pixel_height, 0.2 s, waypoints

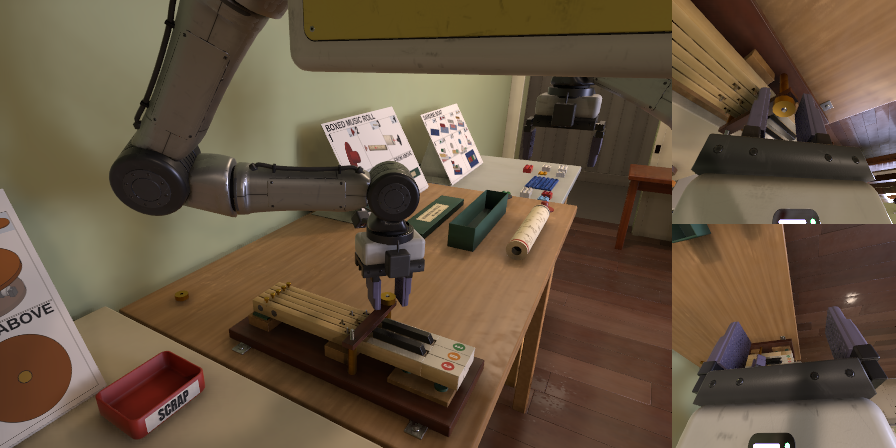R 397 184 777, 0 100 0, 84 0 -54, 94. L 76 364 601, 0 100 0, 98 0 21, 34. Camera 455, -1 37 93, 100 1 0

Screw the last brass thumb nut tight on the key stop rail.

L387291096500500500506
